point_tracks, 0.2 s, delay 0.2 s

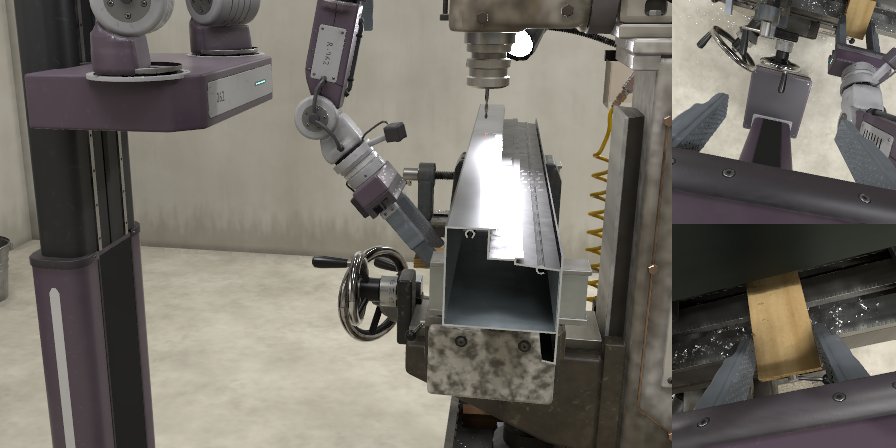R 144 38 1222, 65 76 8, -20 27 -94, 59. L 36 -318 1293, 0 96 27, -20 27 -94, 110. Camera 1326, -1 -96 -27
0: (379.4, 187.5, 1.213)
1: (433.2, 240.4, 1.259)
2: (428.3, 256.2, 1.185)
10: (358.0, -56.0, 1.260)
11: (350.1, 25.2, 1.232)
12: (364.7, 22.1, 1.354)

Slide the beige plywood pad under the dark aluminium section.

0: (399.3, 197.5, 1.212)
1: (456.9, 247.4, 1.250)
2: (453.7, 261.6, 1.185)
10: (357.9, -56.0, 1.260)
11: (350.1, 25.2, 1.232)
12: (364.7, 22.1, 1.354)
